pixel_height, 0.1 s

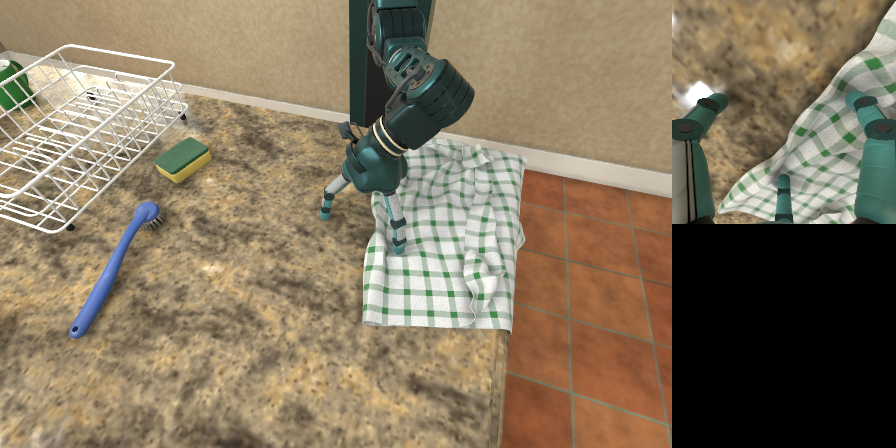R 44 482 399, -3 100 0, 100 3 0, 148, tips 0 -79 152, 73 42 151, -73 42 151. Camera 498, -3 79 61, 100 4 0

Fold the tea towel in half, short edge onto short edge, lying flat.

R368212015500500500500t500496500i504502500m498501500
